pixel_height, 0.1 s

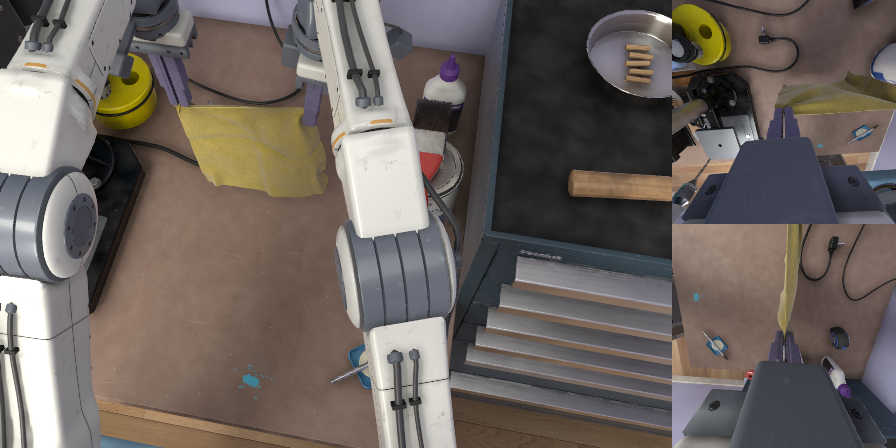R -42 680 497, -14 99 2, 19 1 98, 2. L -212 681 527, 0 100 0, 98 0 -18, 2. Camera 924, -1 89 45, 100 1 0

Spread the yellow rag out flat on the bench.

R312116235500500500501 L181097236500500500502
